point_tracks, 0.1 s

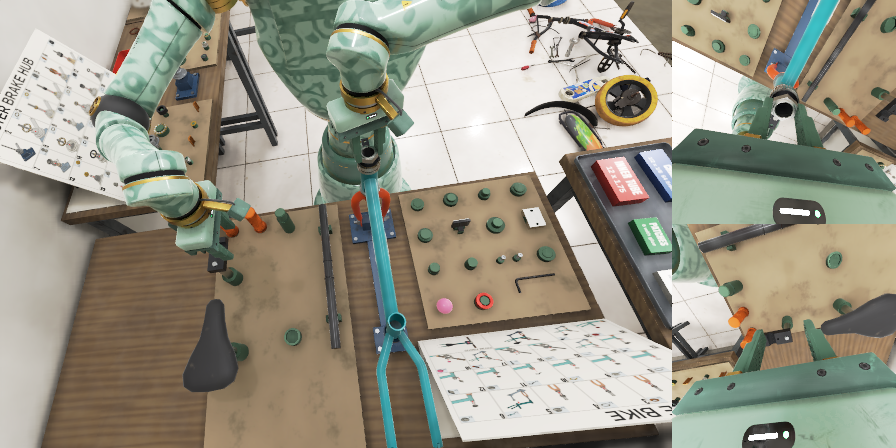R -209 30 588, 13 42 90, 10 89 -44, 54. L 59 -135 571, 13 45 88, -93 37 -5, 31. Base. Camera 787, -13 -43 -90
0: (191.7, 209.7, 0.481)
1: (226.8, 221.6, 0.604)
2: (224.8, 256.9, 0.572)
10: (363.8, 97.9, 0.465)
11: (354.2, 155.1, 0.570)
12: (379.7, 145.2, 0.572)
base: (0.000, 0.000, 0.000)

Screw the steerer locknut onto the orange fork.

0: (191.8, 209.8, 0.481)
1: (226.8, 221.7, 0.604)
2: (224.8, 257.0, 0.572)
10: (364.8, 100.9, 0.466)
11: (362.3, 153.1, 0.574)
12: (372.2, 149.2, 0.574)
